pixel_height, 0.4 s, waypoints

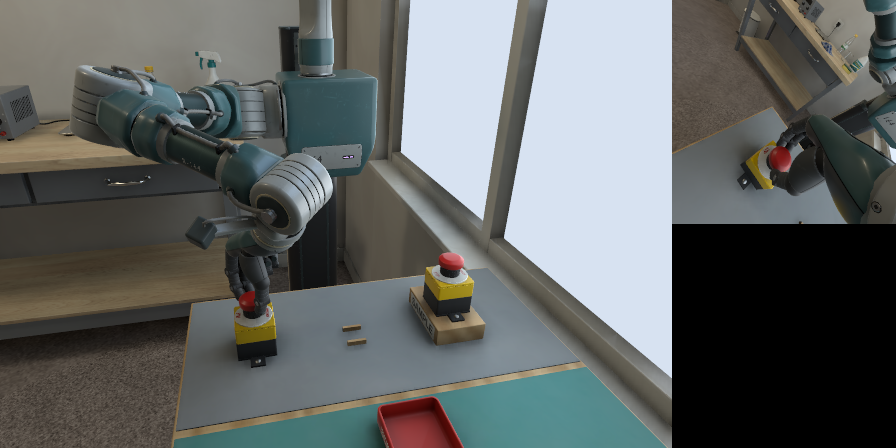R -124 376 529, 0 100 0, -59 -1 81, 32, tips 15 22 124, 24 69 125, 6 69 125, -10 41 64, -21 40 58. Base. Camera 465, 0 44 90, 100 0 0

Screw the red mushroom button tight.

R251297088499580500485t501520495i499491498m499490497r500500496l500500497 B500500500
